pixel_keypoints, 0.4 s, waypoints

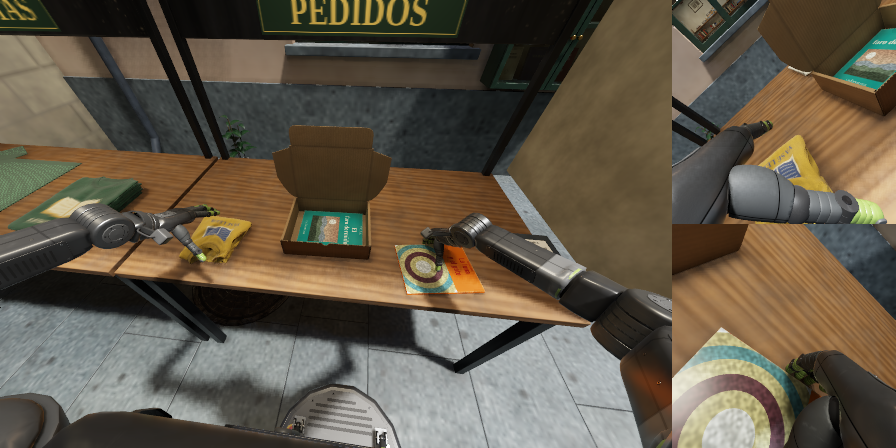R 327 104 767, 0 78 62, 1 -62 78, 96, tips 15 -15 122, 21 109 123, 4 110 124, -12 110 120, -27 102 104. L -392 41 640, 4 59 80, -28 78 -56, 96, tips 80 10 105, 25 -136 106, 4 -143 111, -22 -144 99, -36 -119 90. Base. Camera 1464, 0 -70 -72

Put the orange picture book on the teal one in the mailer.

R607519457603582456591541462t501500500i499498501m500497501r500499500l500503498 L337480499351544503374498496t500500500i500498498m500500500r500499498l500500500
